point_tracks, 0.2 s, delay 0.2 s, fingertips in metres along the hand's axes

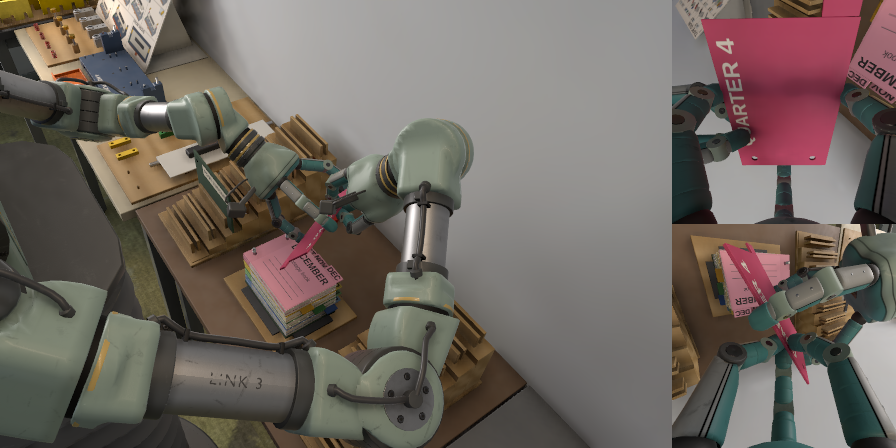R 11 -24 843, -43 24 87, 3 -96 28, 1, tips 0 -7 146, 9 7 147, -6 3 146. L -17 -11 883, 74 65 17, -61 55 57, 117, tips 0 65 147, 58 -35 147, -58 -34 146. Base. Camera 870, 5 -68 -73
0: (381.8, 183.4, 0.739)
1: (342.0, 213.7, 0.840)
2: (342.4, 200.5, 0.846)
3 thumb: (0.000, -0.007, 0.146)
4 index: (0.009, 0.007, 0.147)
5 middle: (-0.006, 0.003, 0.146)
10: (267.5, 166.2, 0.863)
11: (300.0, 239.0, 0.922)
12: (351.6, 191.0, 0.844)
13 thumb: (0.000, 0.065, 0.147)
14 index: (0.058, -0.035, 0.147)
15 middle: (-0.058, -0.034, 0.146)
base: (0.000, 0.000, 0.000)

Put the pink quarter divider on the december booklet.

0: (381.3, 183.6, 0.740)
1: (341.3, 219.6, 0.839)
2: (342.1, 195.4, 0.850)
3 thumb: (0.000, -0.018, 0.146)
4 index: (0.019, 0.012, 0.146)
5 middle: (-0.016, 0.009, 0.146)
10: (266.0, 166.3, 0.867)
11: (301.0, 236.5, 0.922)
12: (346.9, 193.5, 0.853)
13 thumb: (0.000, 0.053, 0.148)
14 index: (0.053, -0.030, 0.148)
15 middle: (-0.058, -0.033, 0.148)
